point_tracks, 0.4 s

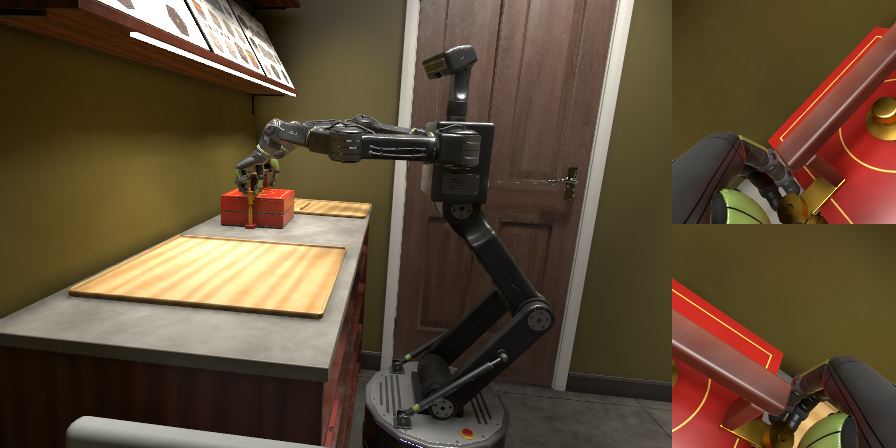R -263 -159 1638, -5 98 21, -99 -8 13, 18, tips 14 30 124, 23 63 125, 5 63 125, -10 43 56, -22 42 51. L -280 -108 1399, -4 98 21, 96 10 -28, 17, tips 16 -31 124, 25 -65 125, 5 -61 125, -10 -43 56, -22 -42 51. Base. Camera 1196, 4 -98 -22
0: (267.0, 150.1, 1.612)
1: (271.4, 182.0, 1.635)
2: (261.8, 181.3, 1.640)
3: (0.014, 0.030, 0.124)
4: (0.023, 0.063, 0.125)
5: (0.005, 0.063, 0.125)
6: (-0.010, 0.043, 0.056)
7: (-0.022, 0.042, 0.051)
10: (249.8, 153.1, 1.374)
11: (255.0, 190.5, 1.394)
12: (244.7, 189.6, 1.404)
13: (0.016, -0.031, 0.124)
14: (0.025, -0.065, 0.125)
15: (0.005, -0.061, 0.125)
16: (-0.010, -0.043, 0.056)
17: (-0.022, -0.042, 0.051)
base: (0.000, 0.000, 0.000)

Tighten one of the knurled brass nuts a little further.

0: (267.1, 150.0, 1.612)
1: (275.7, 182.2, 1.633)
2: (257.7, 181.0, 1.643)
3: (0.015, 0.009, 0.124)
4: (0.023, 0.084, 0.125)
5: (0.005, 0.083, 0.125)
6: (-0.010, 0.042, 0.060)
7: (-0.022, 0.040, 0.054)
10: (249.8, 153.2, 1.374)
11: (259.7, 191.0, 1.390)
12: (240.2, 189.2, 1.410)
13: (0.015, -0.011, 0.124)
14: (0.024, -0.085, 0.125)
15: (0.006, -0.083, 0.124)
16: (-0.010, -0.042, 0.060)
17: (-0.021, -0.041, 0.054)
